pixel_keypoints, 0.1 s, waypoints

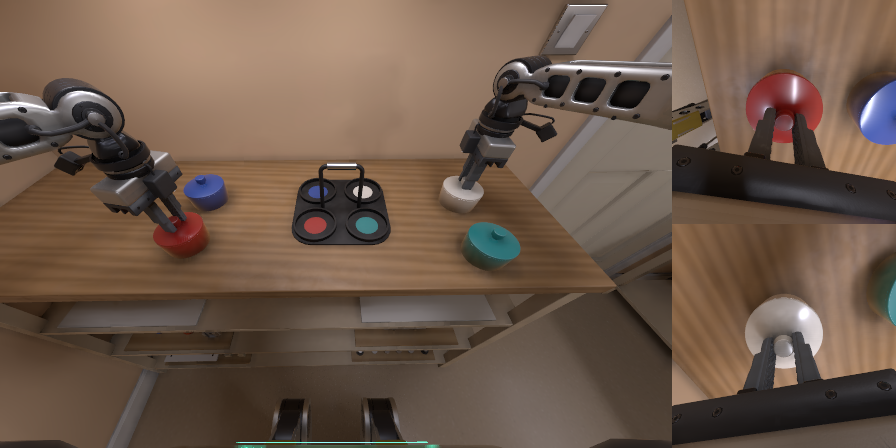R 309 -103 530, 0 66 75, -12 74 -66, 21. L -320 -7 441, 0 67 75, 19 -73 65, 21. Base. Head 0 48. Camera 1276, 0 -67 -74

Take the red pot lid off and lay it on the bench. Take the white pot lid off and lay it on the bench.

R658353482629423479633435491 L291407474338479473328496487 B500500500 E495498
